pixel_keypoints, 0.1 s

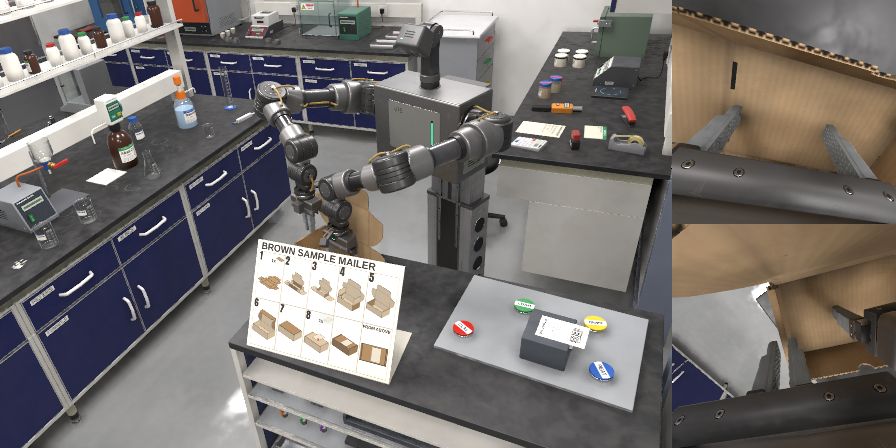R -87 11 1870, 10 84 54, 67 35 -66, 11. L 21 127 1821, 9 84 54, -69 -33 64, 99. Base. Camera 1995, -9 -84 -54

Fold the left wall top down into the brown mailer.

R469459501471504499475507503 L502514502492548504519571500 B500500500
